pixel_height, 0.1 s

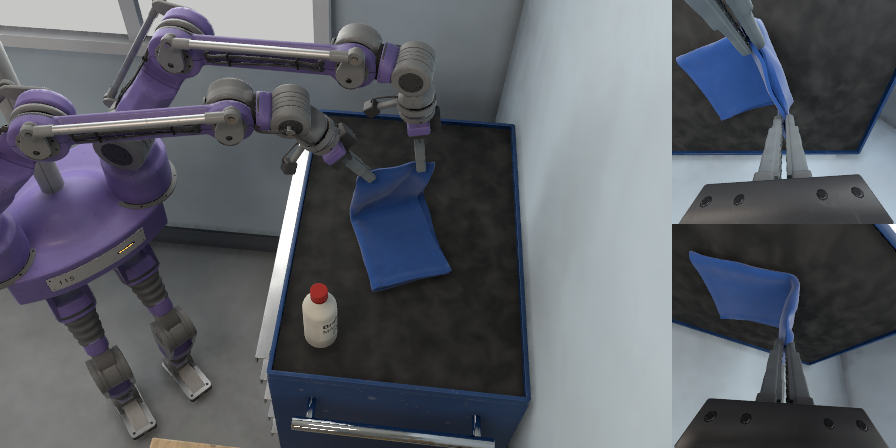R 56 997 892, 57 81 13, -30 6 95, 4. L 160 996 918, 14 99 1, 0 -1 100, 4. Camera 1134, 0 79 61, 100 0 0

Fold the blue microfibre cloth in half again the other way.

R371191127502502499496 L425181128510515499496
